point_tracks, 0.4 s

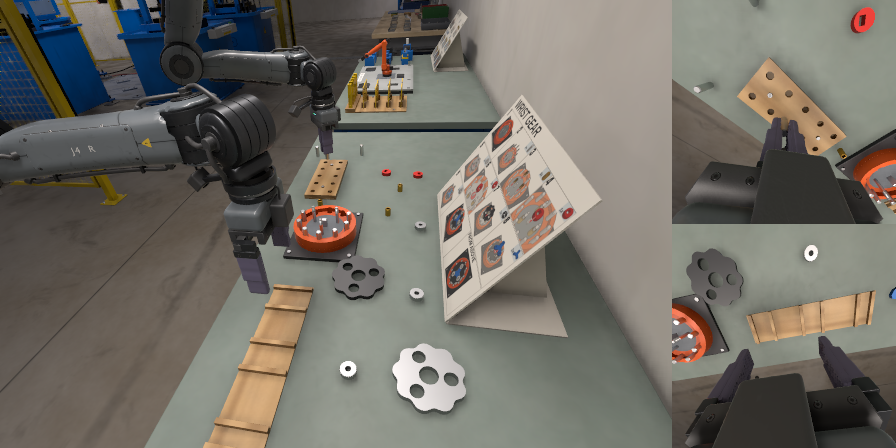R -101 57 525, 7 80 59, -18 60 -78, 94. L -28 -225 1009, 7 80 60, 39 53 -75, 11. Base. Camera 506, -7 -80 -59
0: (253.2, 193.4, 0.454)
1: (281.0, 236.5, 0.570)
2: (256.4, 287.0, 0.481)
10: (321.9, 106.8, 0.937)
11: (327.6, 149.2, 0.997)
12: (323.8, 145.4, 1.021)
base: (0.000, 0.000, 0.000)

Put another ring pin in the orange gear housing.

0: (253.2, 193.3, 0.454)
1: (281.2, 236.5, 0.570)
2: (256.5, 287.0, 0.480)
10: (321.7, 118.1, 0.866)
11: (327.2, 162.4, 0.929)
12: (324.5, 159.6, 0.945)
